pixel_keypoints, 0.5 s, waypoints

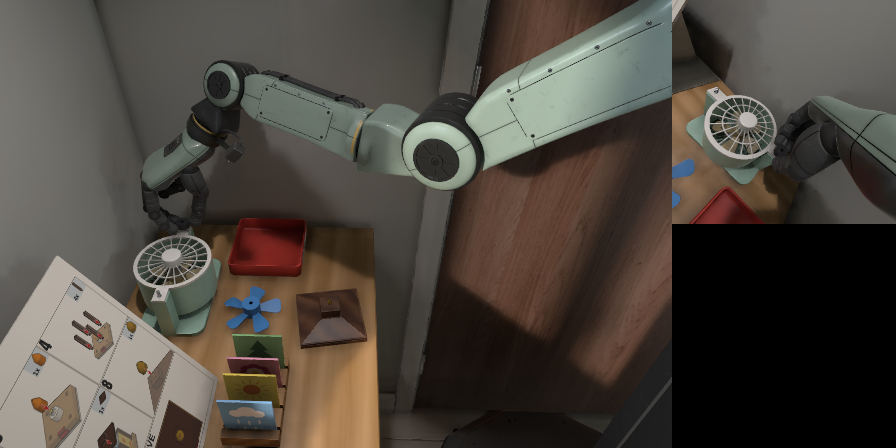R -269 -8 872, 1 75 66, -98 14 -15, 17, tips 19 37 149, 31 75 150, 8 72 150, -14 51 71. Base. Camera 1426, 0 -76 -65

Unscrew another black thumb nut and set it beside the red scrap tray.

R331407499360490500334495499t500497500i500503500m500506500r500499505 B500500500
